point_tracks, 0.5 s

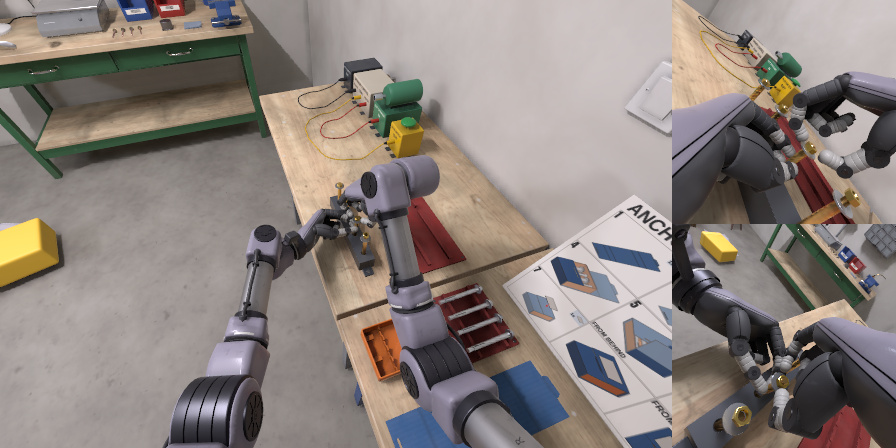R 53 -12 724, 1 62 79, -70 -56 44, 10, tips 16 29 108, 22 64 110, 5 44 74, -11 40 66, -27 38 59. L 41 5 744, 99 8 14, 3 78 -62, 4, tips 15 -37 124, 21 -57 125, 5 -56 125, -12 -41 61, -27 -39 55. Base. Head -16 52. Camera 1457, 0 -62 -78
0: (360.1, 182.0, 0.629)
1: (361.8, 221.5, 0.717)
2: (352.6, 214.5, 0.730)
3: (0.016, 0.029, 0.108)
4: (0.022, 0.064, 0.110)
5: (0.005, 0.044, 0.074)
6: (-0.011, 0.040, 0.066)
7: (-0.027, 0.038, 0.059)
10: (303.1, 221.2, 0.727)
11: (351.8, 228.9, 0.736)
12: (351.2, 221.2, 0.751)
13: (0.015, -0.037, 0.124)
14: (0.021, -0.057, 0.125)
15: (0.005, -0.056, 0.125)
16: (-0.012, -0.041, 0.061)
17: (-0.027, -0.039, 0.055)
base: (0.000, 0.000, 0.000)
head: (-0.273, 0.902)

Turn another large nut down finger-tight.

0: (359.3, 181.1, 0.631)
1: (362.5, 217.3, 0.725)
2: (349.9, 217.5, 0.725)
4: (0.023, 0.065, 0.110)
5: (0.005, 0.044, 0.073)
6: (-0.012, 0.041, 0.065)
10: (304.8, 221.7, 0.727)
11: (353.4, 228.8, 0.737)
12: (352.9, 222.4, 0.750)
13: (0.016, -0.044, 0.122)
14: (0.021, -0.054, 0.124)
15: (0.005, -0.051, 0.124)
